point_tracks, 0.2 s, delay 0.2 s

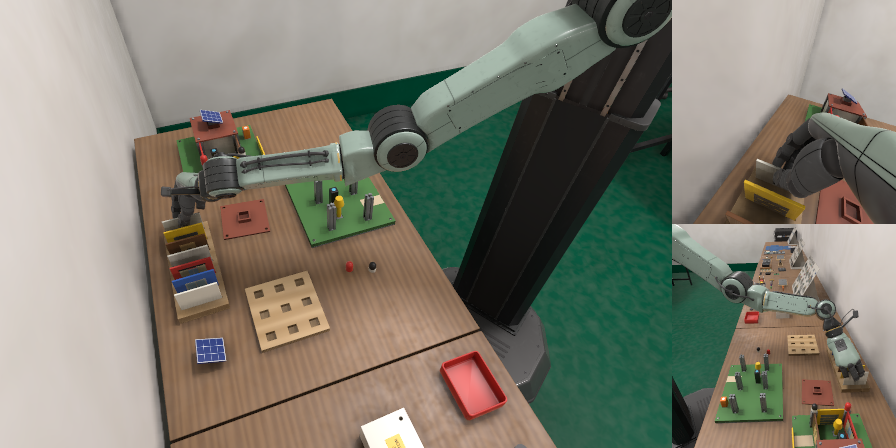R -368 -16 1063, -39 71 59, -36 -71 61, 0, tips 20 47 149, 31 66 149, 9 66 150, -14 48 77. Base. Camera 1675, 1 -66 -75
0: (191.3, 177.8, 0.993)
1: (181.9, 219.2, 1.057)
2: (180.7, 213.4, 1.069)
3: (0.020, 0.047, 0.149)
4: (0.031, 0.066, 0.149)
5: (0.009, 0.066, 0.150)
6: (-0.014, 0.048, 0.077)
base: (0.000, 0.000, 0.000)

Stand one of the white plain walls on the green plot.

0: (189.8, 171.4, 0.980)
1: (180.4, 213.7, 1.044)
2: (179.2, 207.9, 1.057)
3: (0.021, 0.064, 0.144)
4: (0.030, 0.059, 0.148)
5: (0.007, 0.058, 0.147)
6: (-0.014, 0.048, 0.072)
